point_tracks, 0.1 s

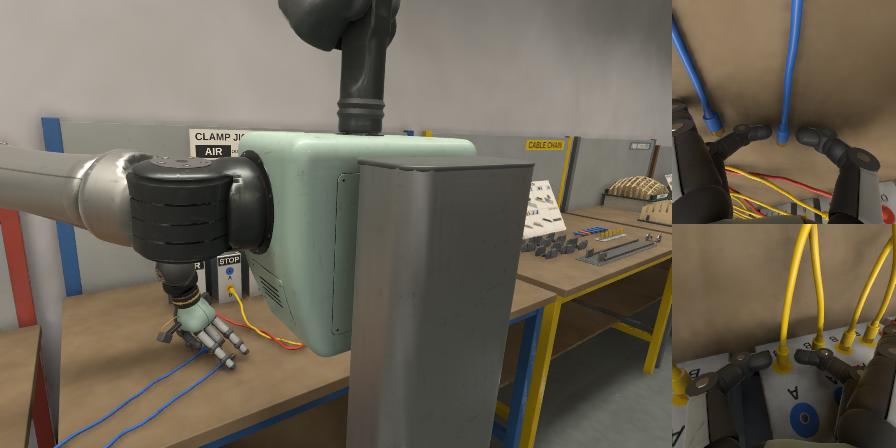R 0 161 1346, -42 88 21, -72 -19 -67, 22, tips 0 -22 128, 23 103 129, 0 18 130, -23 102 129. L -307 299 915, 12 89 44, -89 -10 45, 24, tips 0 22 129, 23 -102 129, 0 -20 131, -23 -103 129. Base. Camera 527, 4 -97 -25
0: (349.8, 239.2, 1.321)
1: (339.2, 270.1, 1.360)
2: (330.4, 268.8, 1.332)
3: (0.000, -0.022, 0.128)
4: (0.023, 0.103, 0.129)
5: (0.000, 0.018, 0.130)
6: (-0.023, 0.102, 0.129)
10: (190.2, 309.3, 0.863)
11: (198.0, 347.4, 0.925)
12: (211.8, 351.9, 0.906)
13: (0.000, 0.022, 0.129)
14: (0.023, -0.102, 0.129)
15: (0.000, -0.020, 0.131)
16: (-0.023, -0.103, 0.129)
base: (0.000, 0.000, 0.000)

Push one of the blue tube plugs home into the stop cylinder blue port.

0: (351.6, 233.1, 1.300)
1: (341.8, 264.4, 1.343)
2: (332.0, 263.0, 1.314)
5: (0.000, 0.021, 0.131)
6: (-0.023, 0.100, 0.130)
10: (190.5, 311.2, 0.864)
11: (198.3, 349.2, 0.927)
12: (212.1, 353.7, 0.907)
13: (0.000, 0.021, 0.129)
14: (0.023, -0.102, 0.130)
15: (0.000, -0.021, 0.130)
16: (-0.023, -0.103, 0.128)
